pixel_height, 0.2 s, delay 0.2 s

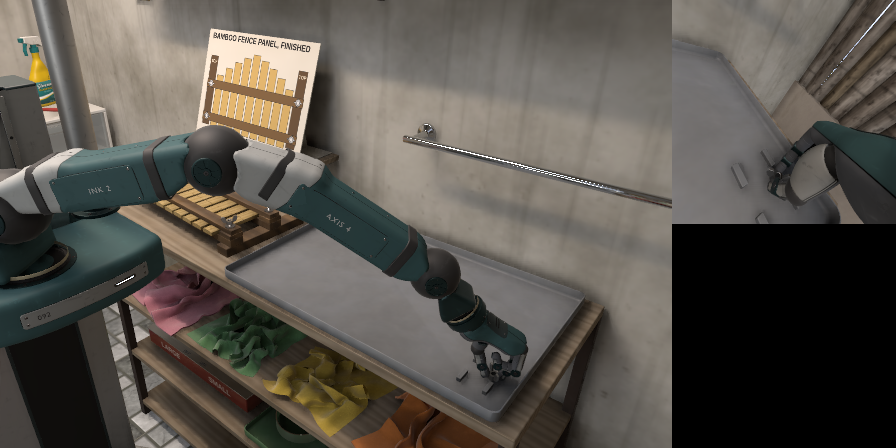R 269 631 682, 4 99 13, 96 0 -28, 3, tips 14 33 124, 16 58 126, 7 43 71. Base. Camera 650, 0 46 89, 100 0 0

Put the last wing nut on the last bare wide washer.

R494369022500500500497t502508498i501492497m500500496 B500500500
